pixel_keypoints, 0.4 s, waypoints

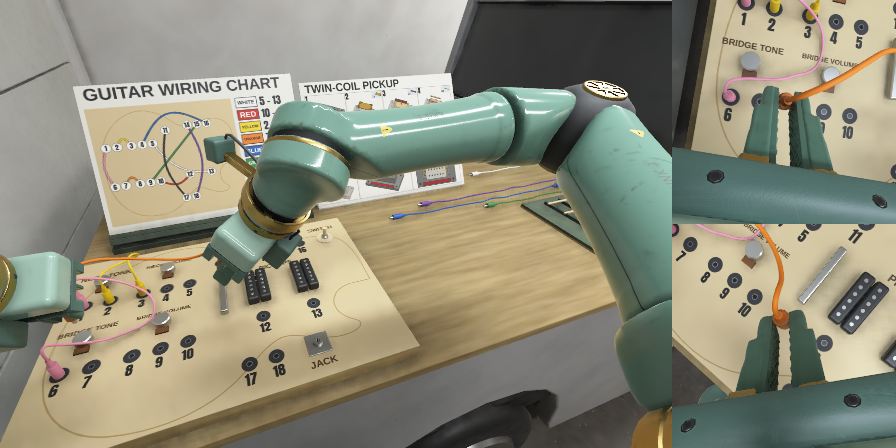R -136 58 414, -54 56 63, 35 -53 77, 10. L -303 96 363, -17 37 91, 96 -16 24, 10. Base. Head -35 34. Camera 421, 0 -83 -56

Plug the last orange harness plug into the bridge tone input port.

R431485497387574507398560489 L140599496237625494217631501 B511520489
